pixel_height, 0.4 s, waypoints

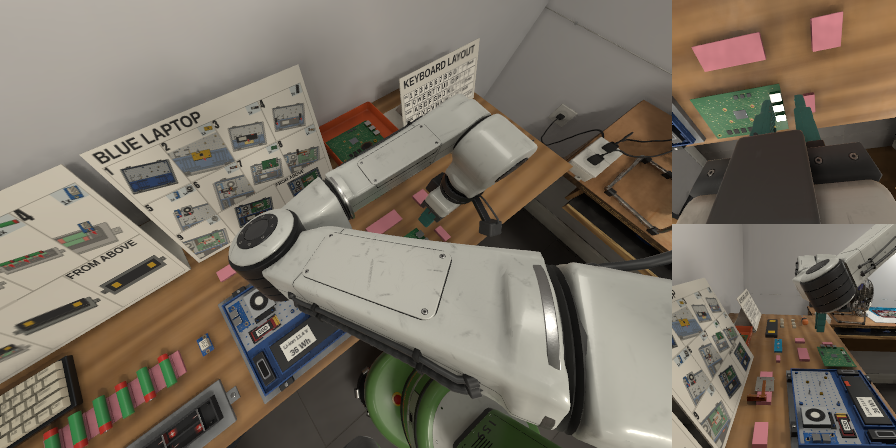R 223 482 215, 0 100 1, 82 0 58, 27. Base. Head -35 68. Camera 569, 0 93 38, 100 0 0

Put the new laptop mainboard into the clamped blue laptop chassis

R436235075499500500500 B500500500
